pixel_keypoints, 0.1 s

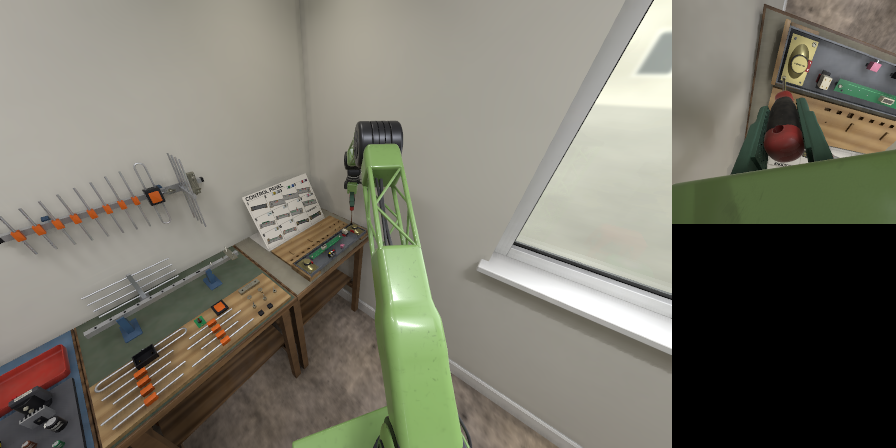R 89 -110 1227, 1 83 56, -17 56 -81, 32. Base. Camera 760, 0 -83 -56

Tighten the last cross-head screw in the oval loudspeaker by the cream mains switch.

R516438499515467489516470510
